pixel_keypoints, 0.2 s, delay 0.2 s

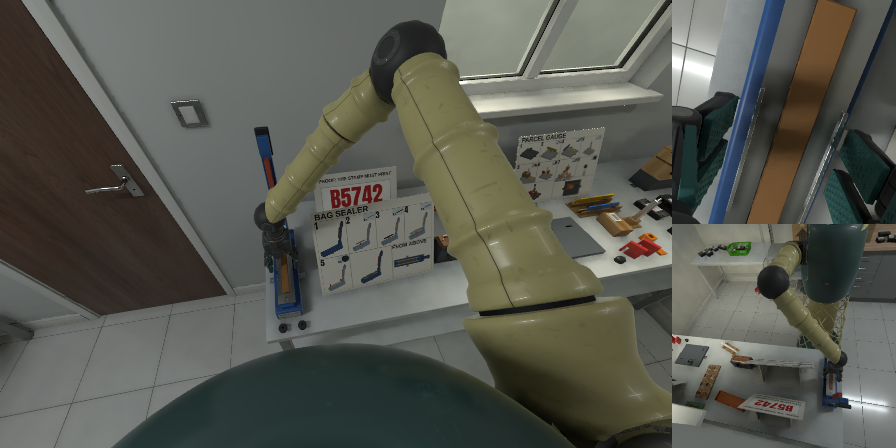R -181 132 890, 0 66 75, 98 -15 13, 71. Base. Head -8 49. Camera 850, 0 -65 -76

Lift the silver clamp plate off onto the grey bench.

R441524500435559501459553500 B500500500 E499499
